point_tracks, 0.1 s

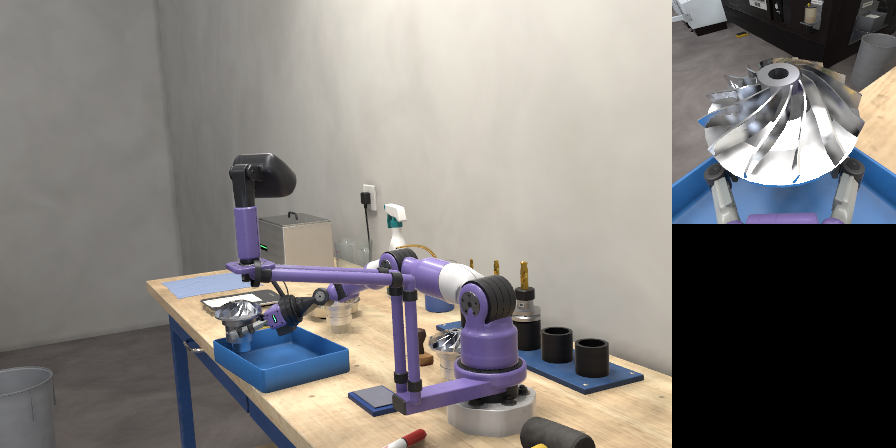R -211 234 1690, -89 37 26, 22 -15 96, 63. Camera 525, -7 -99 -14
0: (286.8, 310.5, 1.659)
1: (232.7, 334.6, 1.650)
2: (245.4, 324.0, 1.730)

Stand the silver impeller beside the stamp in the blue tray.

0: (287.8, 317.0, 1.660)
1: (234.4, 340.3, 1.657)
2: (245.6, 330.7, 1.726)
